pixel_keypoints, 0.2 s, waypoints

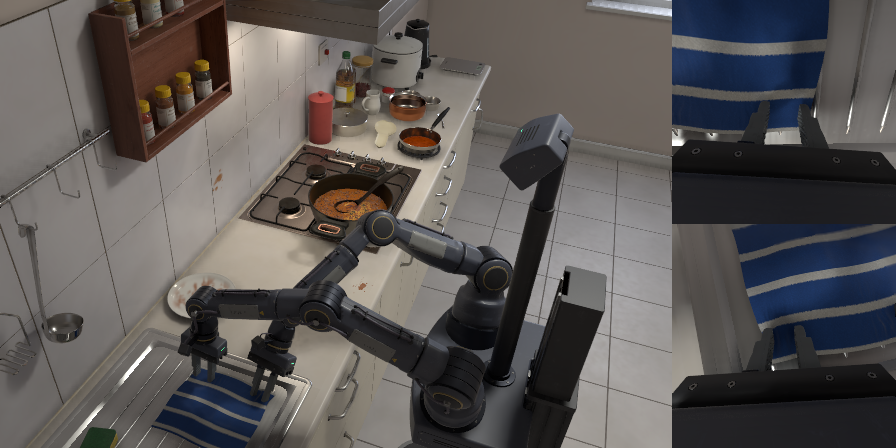R -190 425 1582, -32 94 8, -85 -33 40, 24. L -341 386 1632, -10 87 48, -90 -29 34, 34. Camera 1296, 3 -81 -59

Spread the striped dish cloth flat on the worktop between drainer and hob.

R436685504426756505416746502 L371670500365720499379729500
